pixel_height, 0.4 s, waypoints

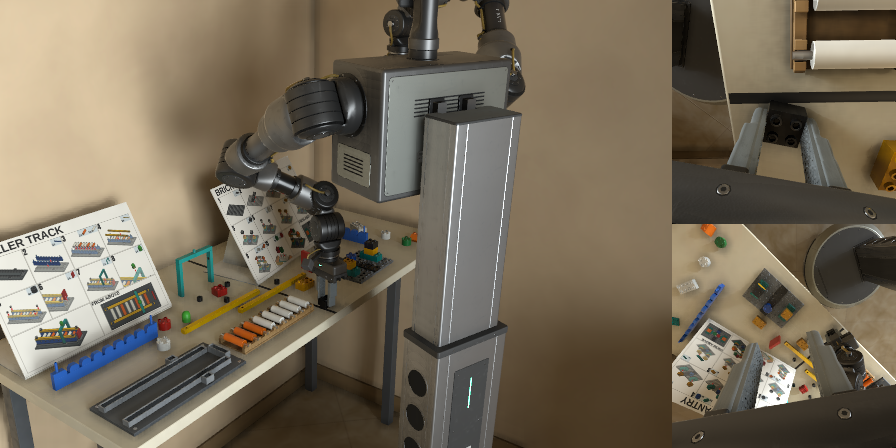R 173 344 1828, 0 100 0, 37 0 -93, 41. L -13 836 1608, 0 100 0, -66 -1 75, 31. Base. Camera 855, 1 36 93, 100 -2 0

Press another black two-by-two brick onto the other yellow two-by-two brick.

L326291038500500500469 B500500500
